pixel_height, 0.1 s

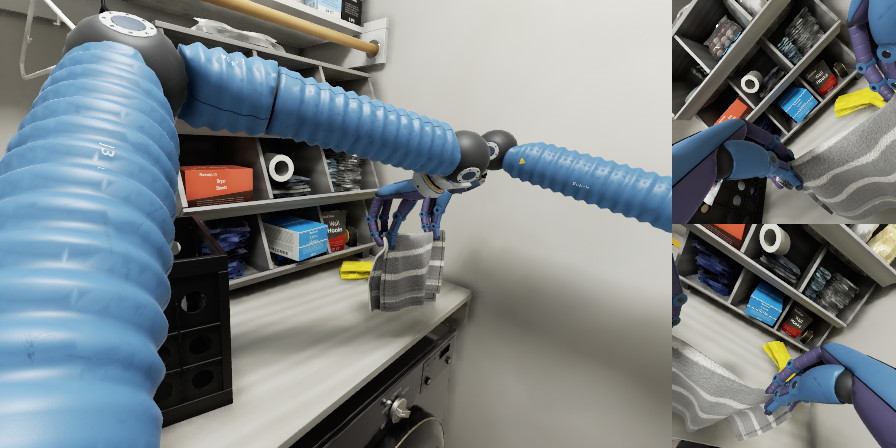R 250 214 809, -15 98 -9, -53 0 85, 1, tips 13 29 145, 24 45 144, 4 46 143, -11 42 137. L 121 204 691, -16 97 16, 69 22 -68, 3, tips 14 -30 144, 22 -47 143, 5 -49 143, -10 -42 138. Camera 432, 1 24 97, 100 -5 0

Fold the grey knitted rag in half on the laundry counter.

R433231220500493500499t504540493i493479487m501488493r500500500 L386239228504501503497t504459492i496522488m500513493r500500500
